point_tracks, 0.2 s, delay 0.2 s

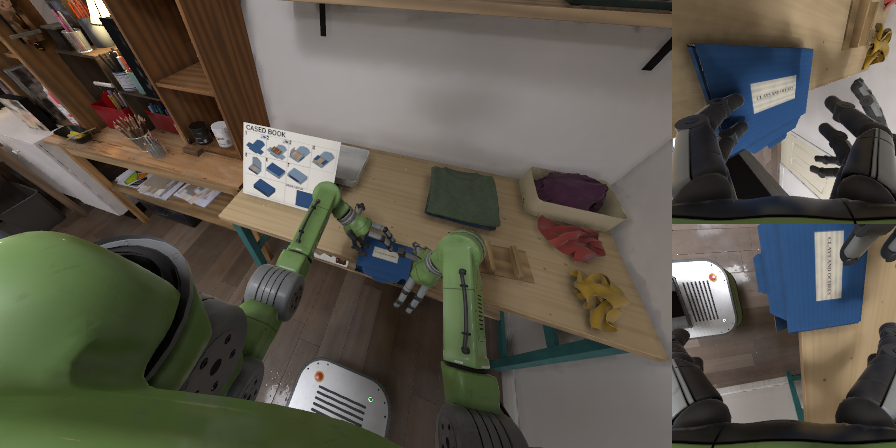R 226 161 686, -12 42 90, 41 -80 43, 126, tips 18 -101 127, 18 102 129, -18 103 128, -18 -102 129. L 141 77 760, 66 62 42, 67 -24 -70, 90, tips 18 53 147, 18 -53 147, -18 -53 147, -18 53 147. Base. Camera 736, 0 -61 -79
0: (428.4, 265.6, 0.578)
1: (402.1, 298.0, 0.655)
2: (415.0, 254.8, 0.718)
3: (0.018, -0.101, 0.127)
4: (0.018, 0.102, 0.129)
5: (-0.018, 0.103, 0.128)
6: (-0.018, -0.102, 0.129)
10: (354.4, 223.7, 0.710)
11: (390.2, 242.8, 0.721)
12: (364.3, 248.2, 0.799)
13: (0.018, 0.053, 0.147)
14: (0.018, -0.053, 0.147)
15: (-0.018, -0.053, 0.147)
16: (-0.018, 0.053, 0.147)
base: (0.000, 0.000, 0.000)

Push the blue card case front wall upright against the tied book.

0: (449.0, 262.1, 0.621)
1: (411.4, 290.5, 0.679)
2: (418.8, 250.2, 0.757)
5: (-0.018, 0.102, 0.129)
15: (-0.018, -0.054, 0.146)
